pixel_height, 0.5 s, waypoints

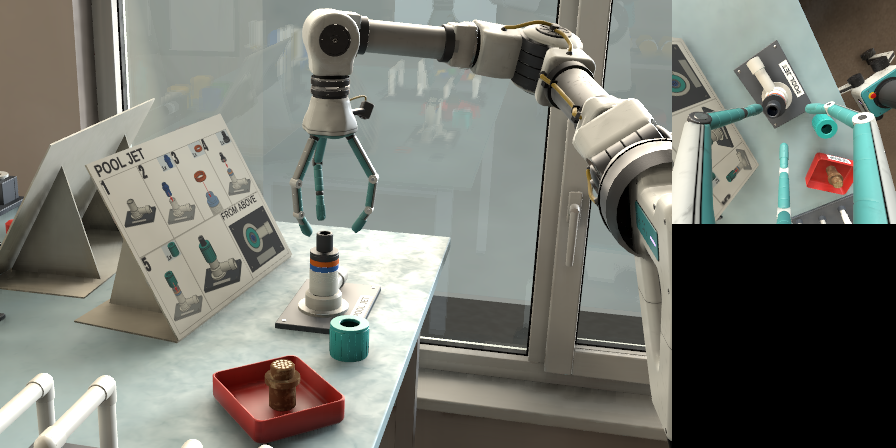R -3 473 1439, 0 100 0, 27 0 -96, 75, tips 0 -44 199, 38 22 199, -38 22 199. Base. Camera 638, 1 31 95, 100 -2 0

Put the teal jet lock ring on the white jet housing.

R339236165500425500501t500500500i500500500m500500500 B500500500
